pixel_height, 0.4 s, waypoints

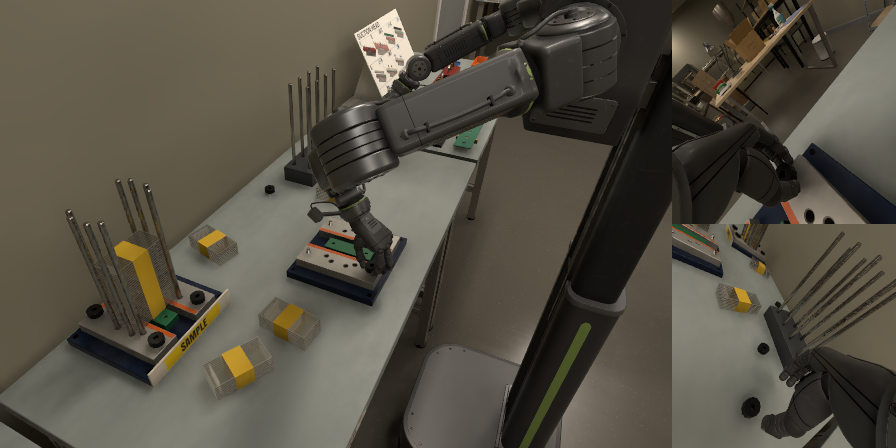R 144 603 1247, 0 100 0, -97 0 -25, 45, tips 13 11 105, 17 69 105, 3 69 105, -11 69 102, -23 71 91. L 74 634 680, 0 100 0, -79 -1 61, 19, tips 12 -23 104, 19 -53 104, 5 -56 104, -8 -36 47, -18 -35 43. Base. Camera 691, 0 61 79, 100 -1 0

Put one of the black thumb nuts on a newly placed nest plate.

R382129088500499500501t500500500i500500500m500500500r500501500l500500500 L369266056500541500485t499484495i501501500m500513495r500500499l501501501 B500500500
